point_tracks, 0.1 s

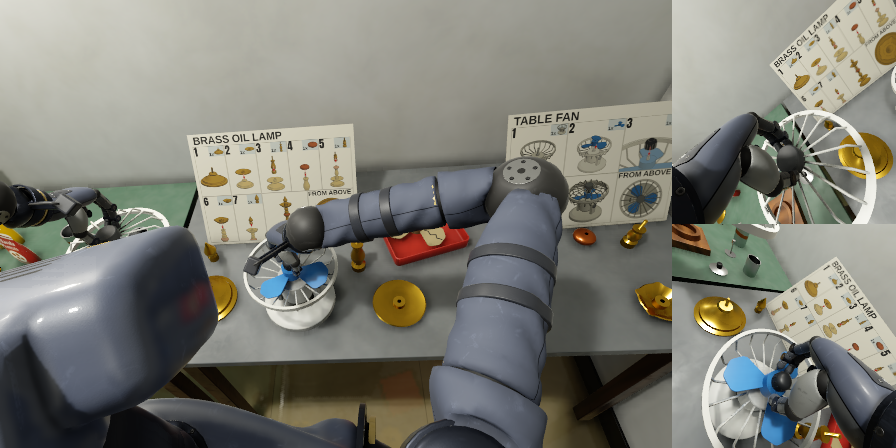R -100 82 807, 10 64 76, -61 -57 56, 37, tips 15 20 124, 24 73 125, 6 73 125, -10 40 66, -22 39 59. L -446 16 736, 9 64 76, -8 76 -64, 32, tips 15 -21 124, 24 -68 125, 7 -68 125, -10 -43 56, -22 -42 51. Camera 820, -8 -64 -76
0: (275.7, 225.7, 0.716)
1: (295.3, 270.5, 0.791)
2: (280.7, 253.6, 0.823)
3: (0.015, 0.020, 0.124)
4: (0.024, 0.073, 0.125)
5: (0.006, 0.073, 0.125)
6: (-0.010, 0.040, 0.066)
7: (-0.022, 0.039, 0.059)
10: (65.5, 186.6, 0.645)
11: (97.9, 241.9, 0.719)
12: (110.5, 220.9, 0.753)
13: (0.015, -0.021, 0.124)
14: (0.024, -0.068, 0.125)
15: (0.007, -0.068, 0.125)
16: (-0.010, -0.043, 0.056)
17: (-0.022, -0.042, 0.051)

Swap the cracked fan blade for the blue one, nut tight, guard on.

0: (276.3, 224.7, 0.716)
1: (294.8, 265.6, 0.798)
2: (281.0, 256.4, 0.816)
3: (0.015, 0.030, 0.124)
4: (0.023, 0.063, 0.125)
5: (0.006, 0.063, 0.125)
7: (-0.021, 0.039, 0.059)
10: (65.2, 186.6, 0.645)
11: (99.5, 238.8, 0.724)
12: (108.5, 223.8, 0.748)
13: (0.019, -0.057, 0.112)
14: (0.021, -0.048, 0.119)
15: (0.006, -0.052, 0.119)
16: (-0.010, -0.042, 0.056)
